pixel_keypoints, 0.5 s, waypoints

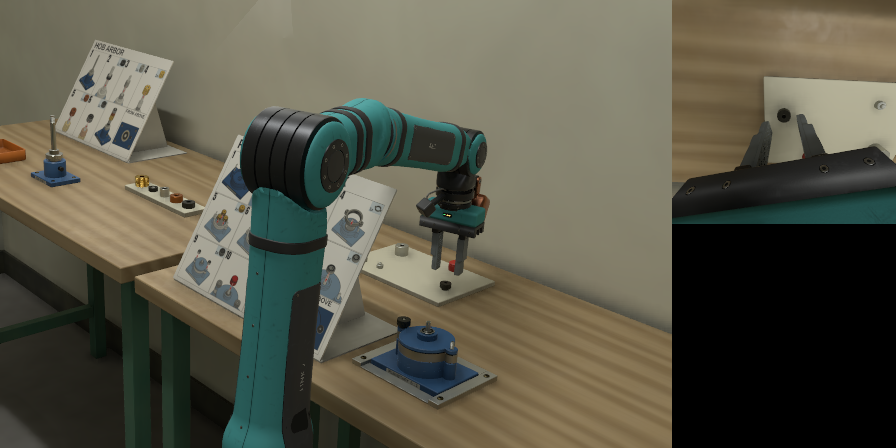R 210 78 1728, -5 94 33, -86 -21 47, 36. Base. Camera 696, 5 -94 -33

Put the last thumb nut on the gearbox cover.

R614495506 B500500500
